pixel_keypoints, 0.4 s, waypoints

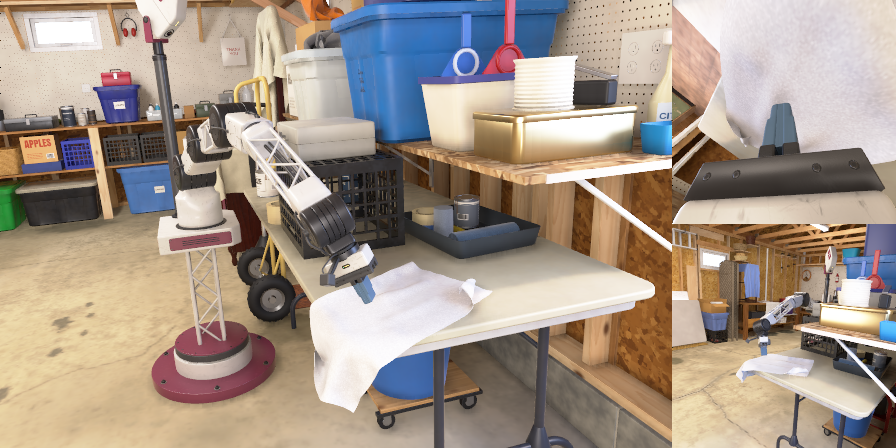R 70 156 1161, 48 87 15, -83 39 40, 0. Camera 1270, -6 -96 -27

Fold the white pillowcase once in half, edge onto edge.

R493507544506582547497584545
